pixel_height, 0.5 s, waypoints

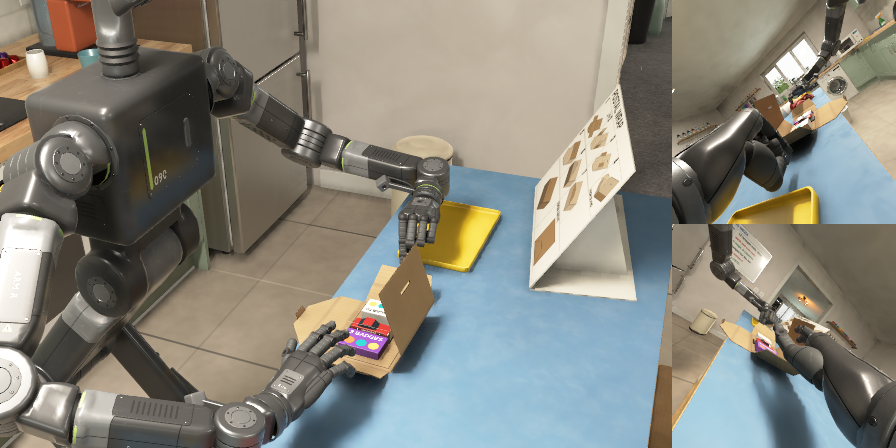R -54 833 946, 36 74 56, 40 -67 62, 31, tips 66 92 82, 23 139 101, 4 135 117, -17 113 119, -35 82 105. L 106 831 1297, -19 74 -64, 22 67 71, 0, tips 21 -44 80, 17 -47 124, 6 -44 74, -10 -40 66, -22 -38 59. Base. Camera 869, -2 50 87, 100 3 0

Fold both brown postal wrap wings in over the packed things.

R318384037500500500469t478476506i493419526m501415482r505441487l505479495 L403259039500500500500t500500500i500501500m500499500r500500500l500500500 B500500500
